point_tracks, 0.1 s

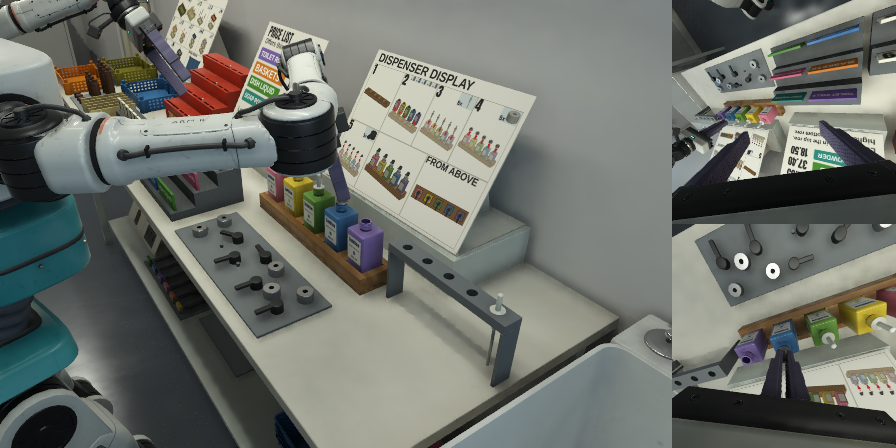R 12 -61 1029, 26 81 52, -10 -51 85, 7. L -355 -326 1245, 60 78 20, -32 0 95, 128. Base. Camera 1445, 0 -86 -51
0: (324.1, 134.6, 0.967)
1: (342.1, 194.4, 1.018)
2: (340.5, 188.0, 1.041)
10: (146.4, 37.5, 1.220)
11: (179.5, 89.0, 1.315)
12: (182.9, 73.2, 1.175)
base: (0.000, 0.000, 0.000)

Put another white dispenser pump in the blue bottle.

0: (324.1, 135.7, 0.968)
1: (341.9, 194.6, 1.022)
2: (340.7, 189.7, 1.039)
